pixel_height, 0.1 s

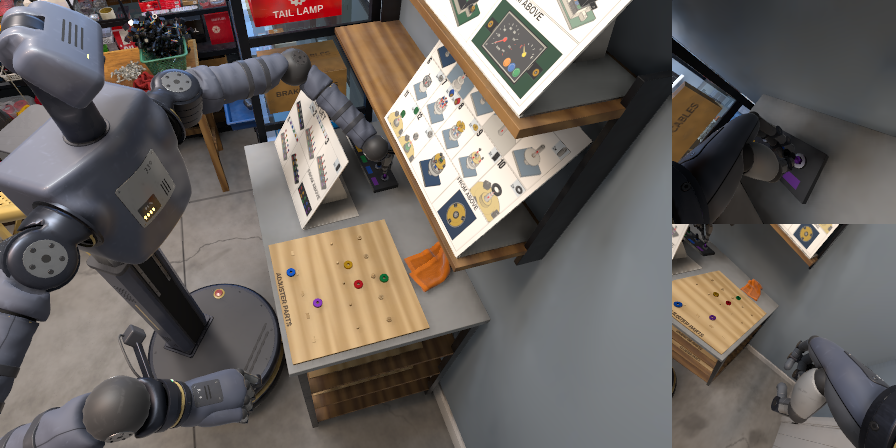R -178 730 164, 0 100 0, 93 0 37, 11, tips 17 28 107, 17 66 108, 6 43 74, -10 40 66, -21 39 60. L 160 1007 957, 7 100 3, -25 4 -97, 5, tips 14 -35 124, 24 -55 126, 6 -55 125, -10 -43 56, -22 -42 51. Base. Camera 1082, -1 81 58, 100 1 0

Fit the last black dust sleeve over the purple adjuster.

R232399352500500500501t500500500i500500500m500500499r500500500l500500499 L385167072500500500495t504487496i498509497m500503499r500500500l500500500 B500500500
